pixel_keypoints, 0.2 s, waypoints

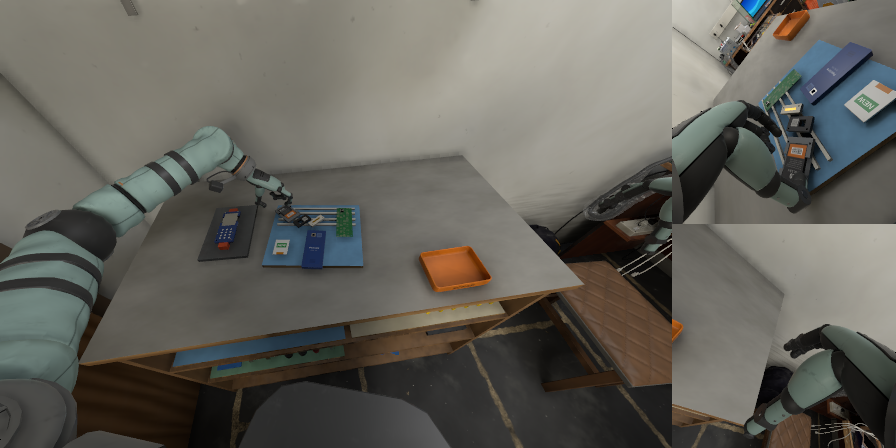R 488 0 375, 2 66 76, 15 -75 65, 81, tips 13 -10 103, 18 89 104, 3 90 105. L -168 -51 629, 3 67 74, -100 5 0, 33, tips 13 -8 95, 13 -69 94, 5 -37 62. Base. Head 8 41. Camera 509, -2 -66 -75

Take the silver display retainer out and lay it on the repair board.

R869406501811535500769468500 L407419499411474499433472501t500501498i500498499m501500500 B500500500
